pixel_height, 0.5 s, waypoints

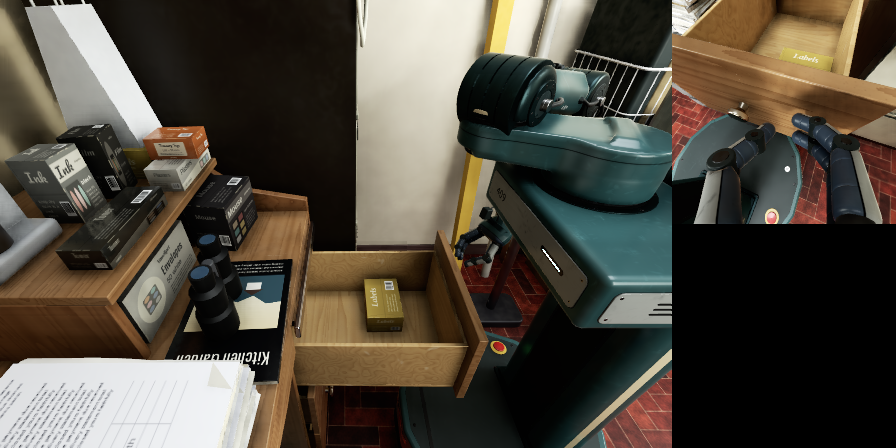R 297 537 565, -72 64 -27, -35 0 94, 15, tips 0 -16 122, 10 14 123, -10 14 123. Camera 709, -2 60 80, 100 3 0

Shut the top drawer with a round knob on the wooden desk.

R429259166500502499501t500500500i500502501m500500500
